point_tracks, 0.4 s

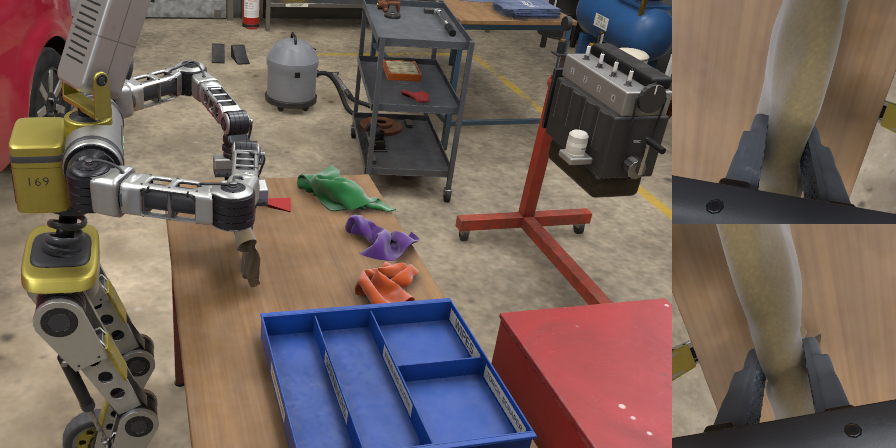R -232 3 1925, -12 79 60, 97 -4 24, 31. L -260 -60 2032, -5 93 37, -97 4 -23, 26. Base. Camera 1130, 7 -87 -49
0: (243.1, 184.2, 1.854)
1: (230.6, 224.8, 1.919)
2: (251.2, 223.9, 1.931)
10: (234.9, 155.7, 1.988)
11: (226.1, 200.4, 2.027)
12: (243.8, 199.7, 2.038)
base: (0.000, 0.000, 0.000)

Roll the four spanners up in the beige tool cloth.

0: (243.1, 183.4, 1.853)
1: (232.0, 223.8, 1.920)
2: (250.5, 223.1, 1.931)
10: (234.7, 155.4, 1.988)
11: (226.9, 200.1, 2.027)
12: (242.7, 199.5, 2.036)
